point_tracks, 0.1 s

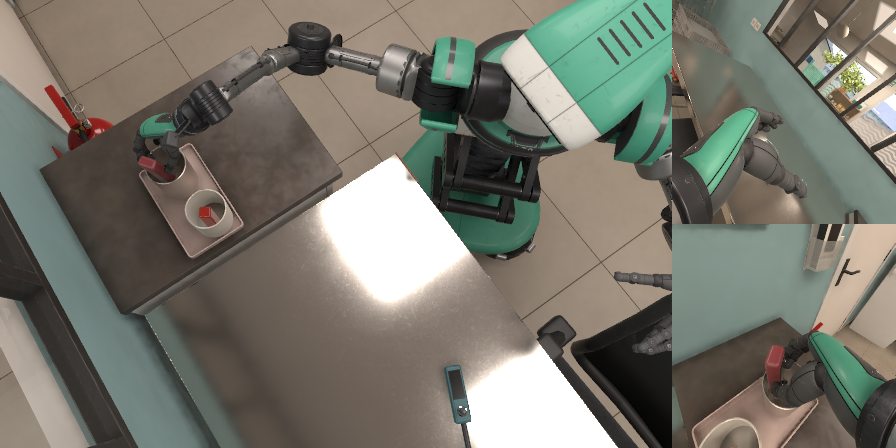R -364 -123 1122, -21 65 73, -91 -40 10, 29, tips 15 25 124, 23 70 126, 6 68 125, -10 43 56, -22 42 51. L 489 144 902, -97 21 13, -18 -95 24, 96, tips 15 12 123, 21 -106 124, 4 -106 125, -13 -107 122, -28 -104 102. Camera 1194, -1 -26 -97
0: (155.6, 116.7, 1.034)
1: (167.8, 167.7, 1.119)
2: (146.7, 158.3, 1.124)
3: (0.015, 0.025, 0.124)
4: (0.023, 0.070, 0.126)
5: (0.006, 0.068, 0.125)
6: (-0.010, 0.043, 0.056)
7: (-0.022, 0.042, 0.051)
10: (708.8, 296.1, 0.886)
11: (621.0, 276.0, 0.916)
12: (642.7, 345.9, 0.888)
13: (0.015, 0.012, 0.123)
14: (0.021, -0.106, 0.124)
15: (0.004, -0.106, 0.125)
16: (-0.013, -0.107, 0.122)
17: (-0.028, -0.104, 0.102)

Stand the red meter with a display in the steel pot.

0: (154.4, 119.8, 1.033)
1: (164.5, 168.1, 1.122)
2: (149.7, 161.5, 1.125)
3: (0.016, 0.038, 0.121)
4: (0.023, 0.062, 0.124)
5: (0.006, 0.064, 0.123)
6: (-0.011, 0.043, 0.056)
7: (-0.021, 0.041, 0.052)
10: (708.9, 296.2, 0.886)
11: (621.0, 276.1, 0.916)
12: (642.8, 346.0, 0.888)
